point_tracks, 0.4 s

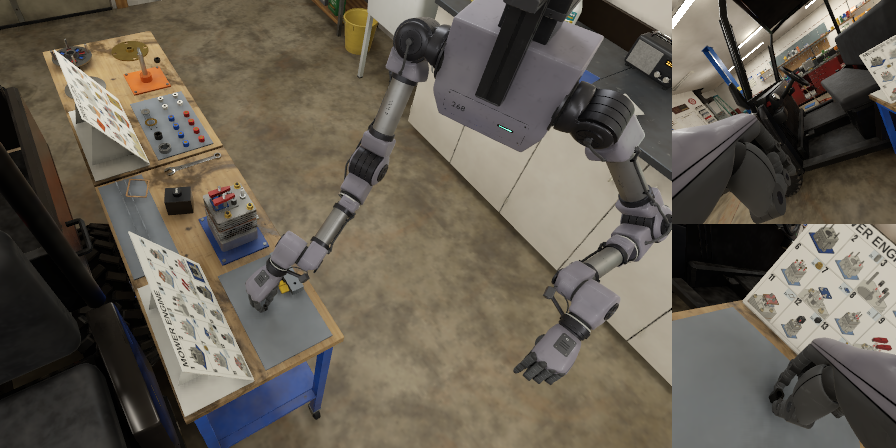R -214 241 1372, -9 61 79, -76 47 -45, 1, tips 14 35 124, 21 57 126, 5 44 69, -11 40 60, -27 38 55. L 413 328 1036, -38 70 60, 58 -32 75, 0, tips 21 -44 80, 20 -47 125, 5 -44 74, -11 -40 66, -27 -37 60. Base. Camera 1256, 9 -61 -78
0: (261.6, 283.8, 1.277)
1: (266.0, 302.4, 1.377)
2: (260.1, 306.2, 1.367)
3: (0.014, 0.035, 0.124)
4: (0.021, 0.057, 0.126)
5: (0.005, 0.044, 0.069)
6: (-0.011, 0.040, 0.060)
7: (-0.027, 0.038, 0.055)
10: (555.4, 339.9, 0.964)
11: (520.7, 367.0, 1.043)
12: (518.2, 371.9, 1.028)
13: (0.021, -0.044, 0.080)
14: (0.020, -0.047, 0.125)
15: (0.005, -0.044, 0.074)
16: (-0.011, -0.040, 0.066)
17: (-0.027, -0.037, 0.060)
base: (0.000, 0.000, 0.000)

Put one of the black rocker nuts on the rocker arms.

0: (261.3, 281.3, 1.267)
1: (265.7, 300.2, 1.366)
2: (260.0, 303.9, 1.357)
3: (0.016, 0.045, 0.122)
4: (0.020, 0.047, 0.123)
5: (0.005, 0.044, 0.064)
6: (-0.011, 0.041, 0.057)
7: (-0.027, 0.039, 0.052)
13: (0.021, -0.045, 0.081)
14: (0.021, -0.047, 0.125)
